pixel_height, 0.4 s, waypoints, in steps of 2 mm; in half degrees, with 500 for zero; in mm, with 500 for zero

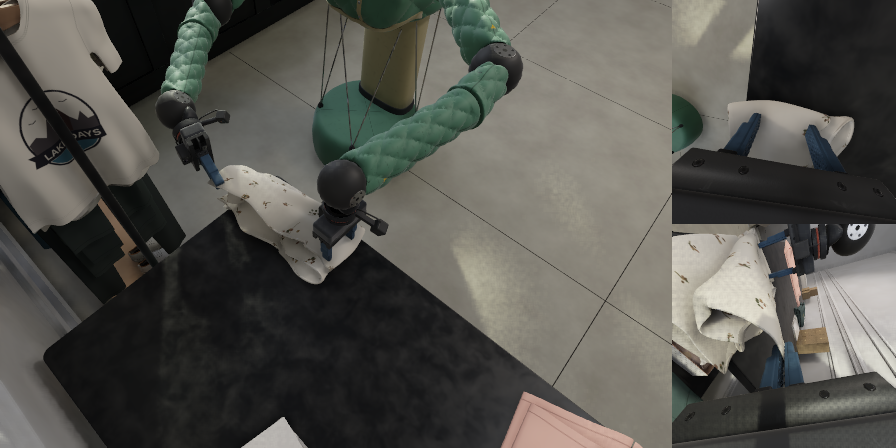R -245 756 604, 54 23 -81, 13 -97 -19, 4. L 19 822 487, -1 100 0, -67 0 -74, 63. Camera 1680, 1 84 55, 100 -2 0

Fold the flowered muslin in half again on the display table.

R220183449500500500510 L338244427500500499500
